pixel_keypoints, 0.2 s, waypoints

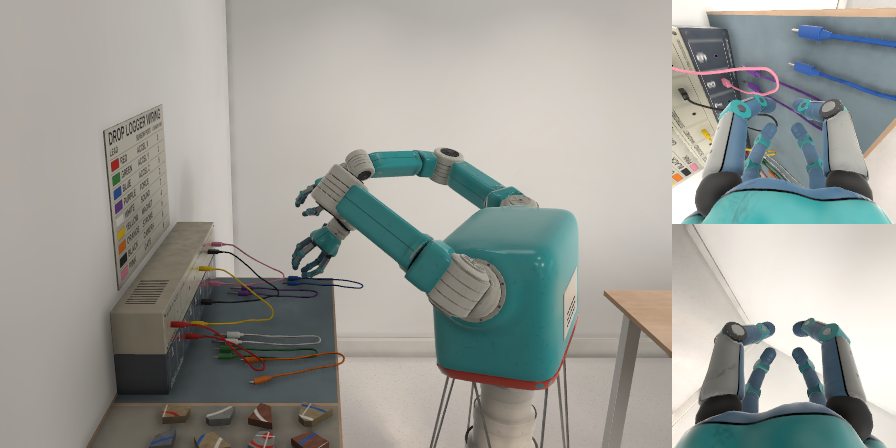R -92 -50 1831, -75 53 40, -21 -76 61, 32, tips 0 -22 123, 22 0 123, 0 23 124, -23 0 123. L -91 113 1620, -69 71 13, 42 25 87, 29, tips 0 22 124, 21 0 123, 0 -21 123, -21 0 124. Base. Camera 650, 2 -96 -29

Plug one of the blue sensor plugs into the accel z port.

R498439500469481501466465499t500500500i500500500m500500500r500500500 L492519498460567493454561497t500500500i500500500m500500500r500500500 B500500500
